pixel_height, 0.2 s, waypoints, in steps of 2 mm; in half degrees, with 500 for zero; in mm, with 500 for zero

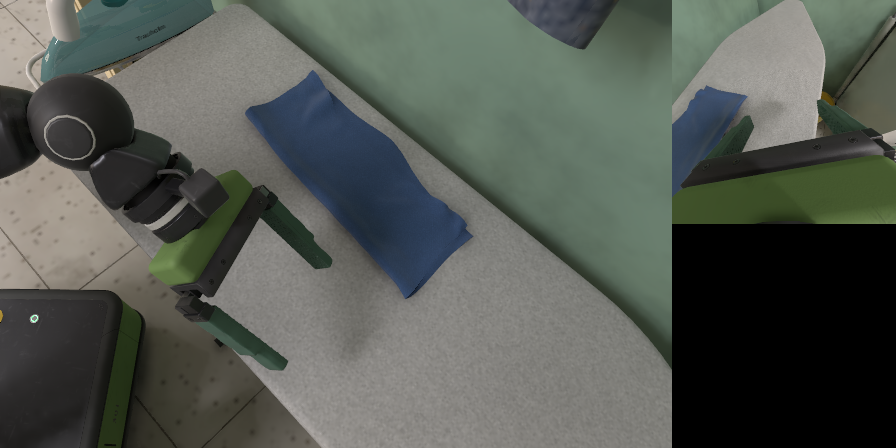R -16 494 139, 64 68 -36, -36 -15 -92, 110. Camera 1462, 5 90 43, 100 -5 0

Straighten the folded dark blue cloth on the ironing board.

done
